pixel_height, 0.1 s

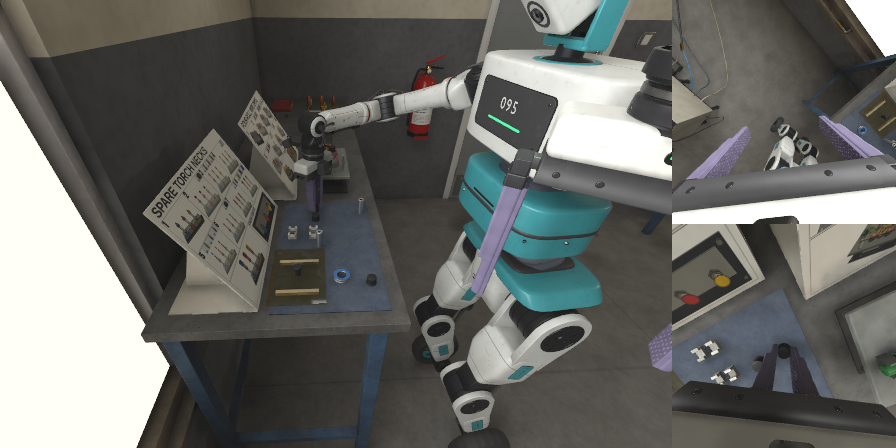R -63 522 820, 0 100 0, 53 0 85, 22. L 205 219 173, 0 100 0, -84 0 55, 128. Base. Camera 542, 0 59 81, 100 -1 0

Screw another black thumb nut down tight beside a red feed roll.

R314204021500500500494 L563309323500500500500 B500500500
